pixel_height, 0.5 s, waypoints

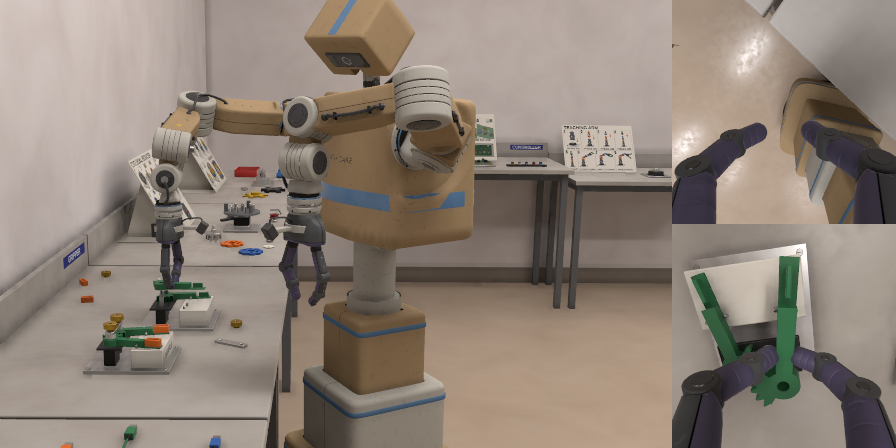R -359 499 1831, 3 100 -1, -16 -1 -99, 8, tips 0 -12 145, 0 12 145. L -51 412 1433, 0 100 0, -69 0 72, 27, tips 0 22 146, 0 -22 146. Base. Camera 602, 0 20 98, 100 -1 0

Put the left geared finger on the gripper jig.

R172286092500500496492t500521489i500469482 L303294190500500500501t500501500i500500500 B500500500
